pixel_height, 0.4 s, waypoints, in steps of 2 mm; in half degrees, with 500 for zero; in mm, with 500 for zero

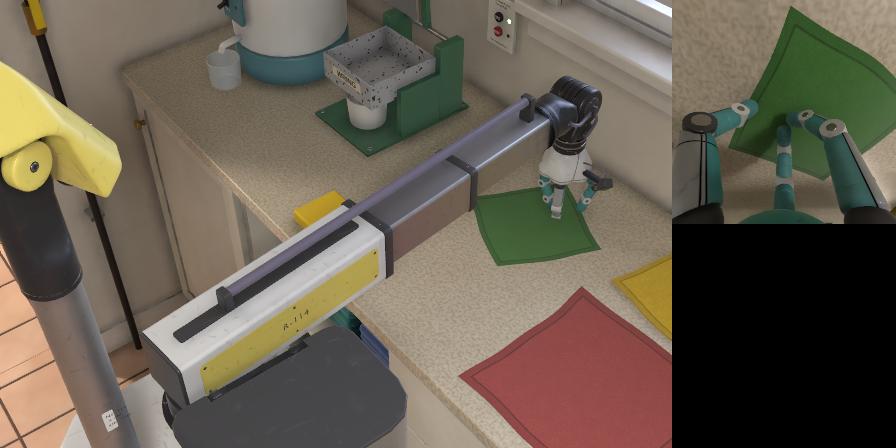R 352 1187 1314, 0 100 0, -99 0 -14, 28, tips 0 -42 147, 10 6 147, -10 6 147. Camera 2114, -4 67 74, 100 6 0

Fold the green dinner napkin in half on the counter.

R558209461500500500499i500500500m500500500
